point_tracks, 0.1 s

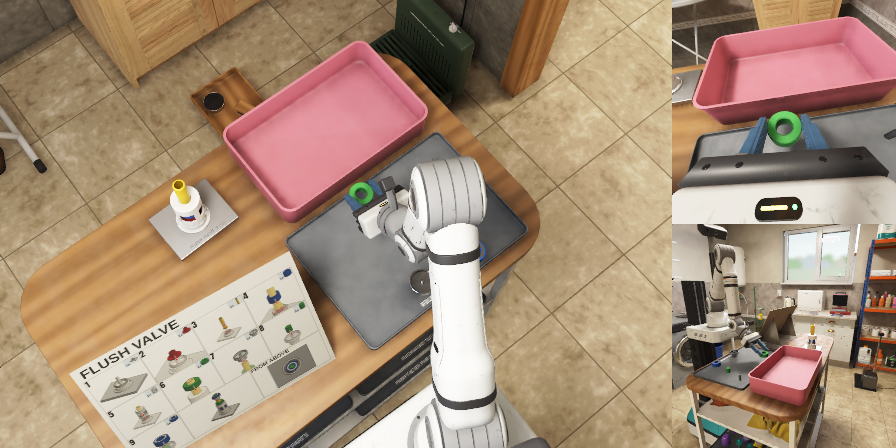R 53 -63 1727, -44 -41 80, 84 -51 20, 48. Base. Camera 1654, -2 -38 -93
0: (389.8, 215.8, 1.631)
1: (347.0, 200.4, 1.720)
2: (374.6, 183.8, 1.734)
base: (0.000, 0.000, 0.000)

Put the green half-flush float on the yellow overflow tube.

0: (379.8, 205.2, 1.591)
1: (335.9, 192.0, 1.679)
2: (358.8, 175.6, 1.692)
